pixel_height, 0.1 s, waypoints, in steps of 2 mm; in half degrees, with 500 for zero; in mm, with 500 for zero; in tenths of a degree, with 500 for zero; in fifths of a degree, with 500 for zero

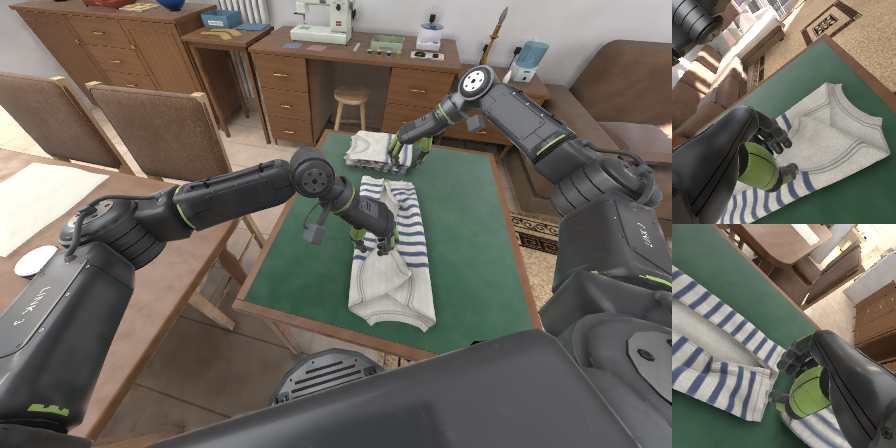R 199 395 516, 0 100 0, -99 0 12, 29, tips 15 24 124, 21 69 125, 4 69 125, -13 69 122, -28 71 109. L 82 419 255, 9 100 -1, -99 9 12, 21, tips 15 -29 124, 21 -65 125, 4 -65 125, -13 -65 122, -27 -67 109. Base. Head -14 52. Camera 1244, 1 79 61, 100 -1 0

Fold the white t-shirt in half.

R405163427500500499500t500500500i500501500m500501500r500500500l500500500 L371249415500500500500t500500500i500499500m500500500r500500500l499500500 B453483409 E502500
